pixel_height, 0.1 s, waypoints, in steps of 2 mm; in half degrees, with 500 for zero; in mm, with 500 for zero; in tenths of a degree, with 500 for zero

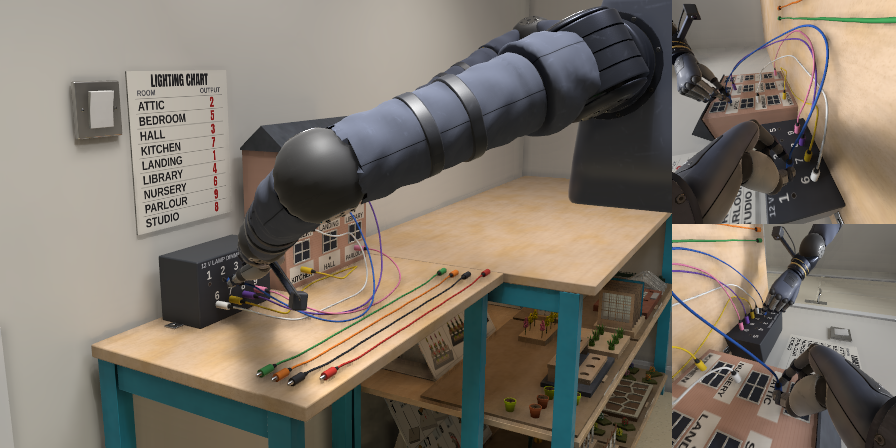R -44 211 1361, -68 58 45, -55 0 -83, 0, tips 15 36 124, 16 58 126, 6 45 66, -10 42 59, -21 41 54. L -168 342 1167, -66 57 49, -54 10 -84, 1, tips 15 -35 124, 16 -57 126, 7 -44 66, -10 -42 59, -22 -41 53. Base. Camera 1199, 0 21 98, 100 1 0

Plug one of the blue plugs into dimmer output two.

R313182494500502500499t500507498i501493498m500500499r500500500l500500500 L237277429500498500499t501493498i501507498m500500499r500500499l501500499 B500500500
